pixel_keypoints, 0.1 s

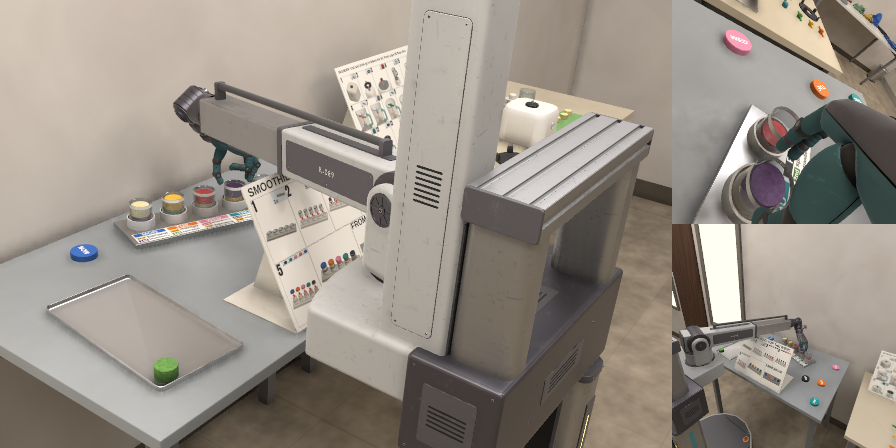R -249 -114 2096, -7 90 43, 90 -13 42, 58, tips 15 11 122, 24 84 123, 7 84 123, -9 31 78, -18 32 69. Base. Camera 914, 6 -90 -44

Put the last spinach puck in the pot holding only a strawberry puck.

R399358499382429498414424499t500499500i500500500m500500500r500500500l500501501 B500500500
